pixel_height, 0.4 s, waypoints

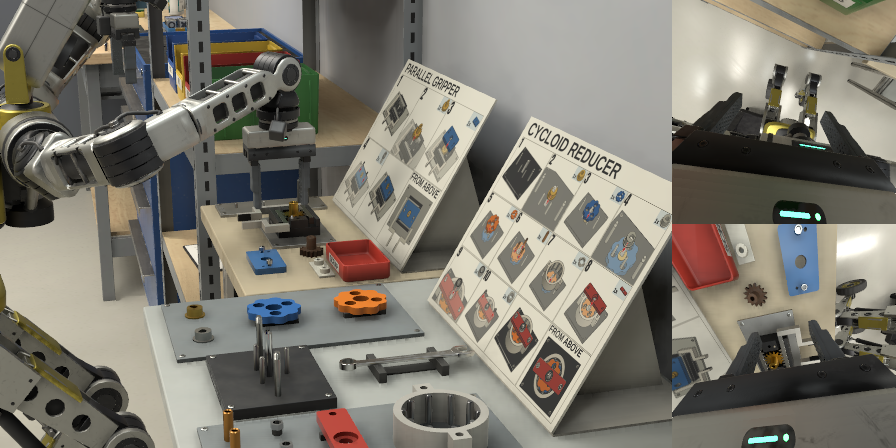R -95 499 1769, 0 100 0, -96 0 -26, 66. L -422 361 2205, 0 100 0, 38 0 -92, 110. Base. Camera 584, 0 29 96, 100 1 0

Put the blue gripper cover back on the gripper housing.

R266235046499502501500 L123072224 B500500500
